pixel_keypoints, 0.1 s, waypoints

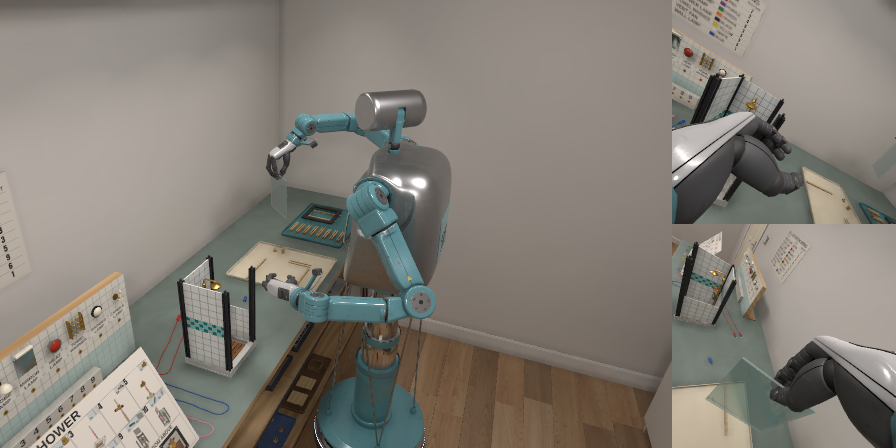R -224 -186 1885, -13 90 42, -89 9 -45, 0, tips 15 37 124, 21 51 126, 5 53 125. L -167 165 1508, -5 -21 98, 100 3 6, 31, tips 15 -23 125, 21 -70 125, 4 -70 125. Base. Camera 1125, 6 -89 -46

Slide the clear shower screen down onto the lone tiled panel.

R440376466442422468434423464t502511497i499492497m500497498 L443599500452579500439578500t500500500m500500500 B500501500
